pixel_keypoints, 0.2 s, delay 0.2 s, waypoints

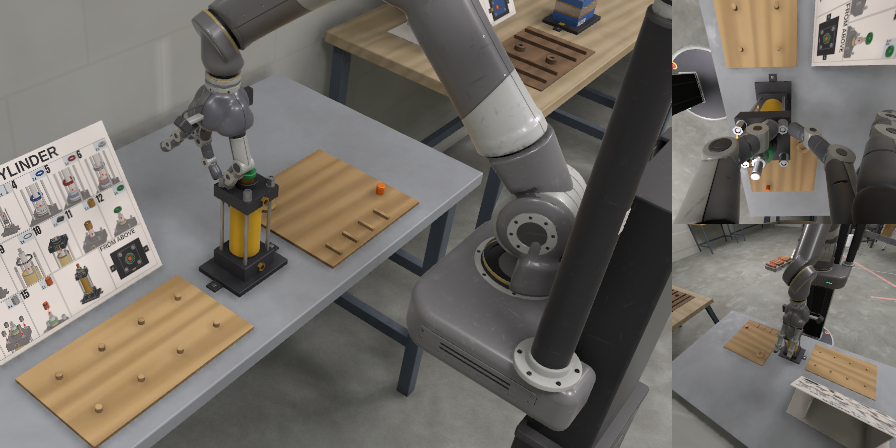R -206 -93 1520, -9 78 61, -73 -47 49, 11, tips 0 -20 176, 30 120 161, 0 15 178, -30 122 159. Base. Camera 1101, 10 -78 -62

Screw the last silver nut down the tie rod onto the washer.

R387336500385426500387417500t500507497i500503497m500492497r500500499 B500500500
